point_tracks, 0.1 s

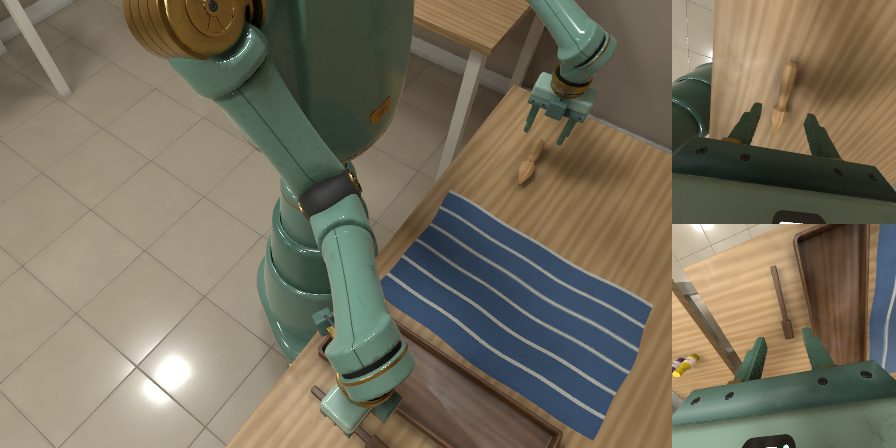R 34 248 689, 0 54 84, 66 -63 41, 50. L 439 -194 1051, 0 54 84, 86 43 -28, 60. Base. Camera 878, 0 -54 -84
0: (364.6, 379.0, 0.588)
1: (343.4, 423.6, 0.675)
2: (375.9, 384.1, 0.703)
10: (566.1, 86.7, 0.950)
11: (562.9, 138.0, 1.040)
12: (525.7, 123.7, 1.062)
base: (0.000, 0.000, 0.000)

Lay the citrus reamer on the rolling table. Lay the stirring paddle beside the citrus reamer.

0: (363.8, 383.5, 0.607)
1: (341.0, 429.1, 0.692)
2: (377.1, 385.0, 0.724)
10: (566.5, 87.0, 0.951)
11: (562.9, 138.3, 1.040)
12: (525.8, 123.8, 1.062)
